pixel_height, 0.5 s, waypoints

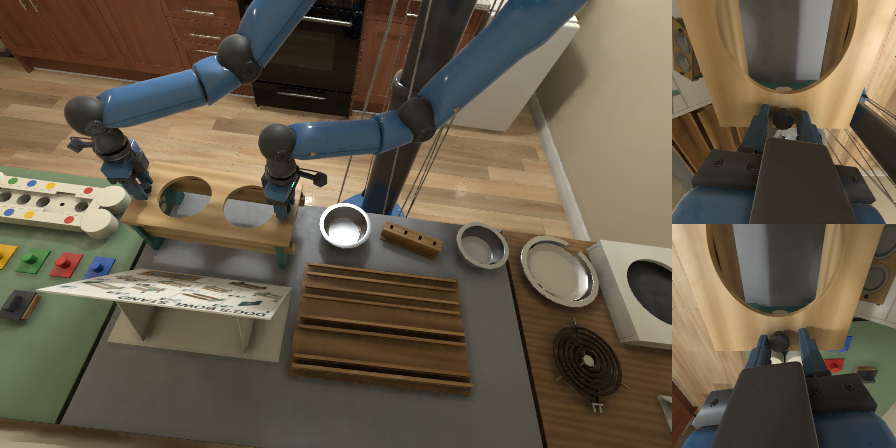R -442 660 481, 0 100 0, 6 0 -100, 41. L -78 663 441, 0 100 0, 29 0 96, 41. Base. Camera 833, 7 86 51, 100 -8 0

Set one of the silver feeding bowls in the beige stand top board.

R139181200500500500527 L285202198500500500500 B499500500
